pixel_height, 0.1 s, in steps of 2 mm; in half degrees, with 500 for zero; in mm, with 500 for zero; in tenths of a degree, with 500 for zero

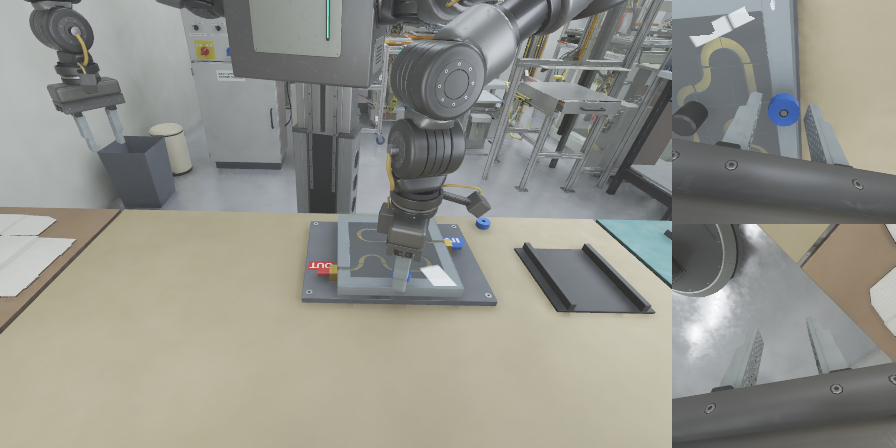R -492 271 685, 0 100 0, -58 0 -81, 45. L 113 359 384, 0 100 0, -31 0 -95, 44. Base. Camera 1265, 1 57 82, 100 -2 0

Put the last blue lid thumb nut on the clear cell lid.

R105140497 L402265459 B500500500
